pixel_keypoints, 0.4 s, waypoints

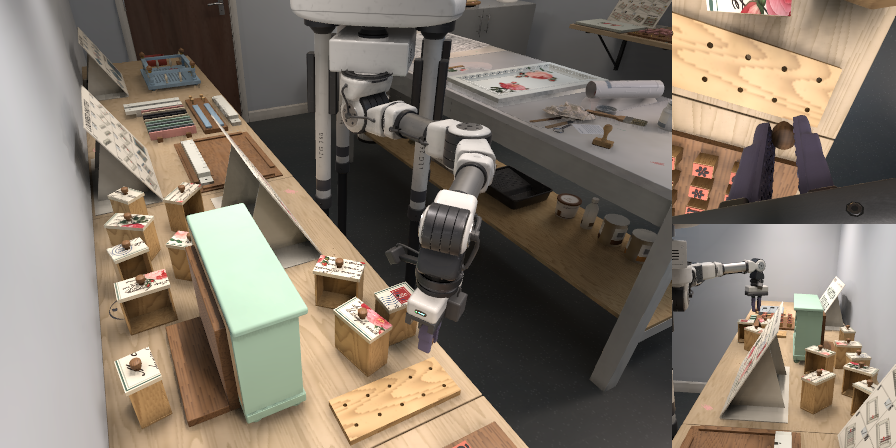R 154 193 767, 0 84 55, 55 -46 70, 16. Base. Camera 718, 0 -83 -55

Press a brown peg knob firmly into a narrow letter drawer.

R586526554575612560582604540 B500500500
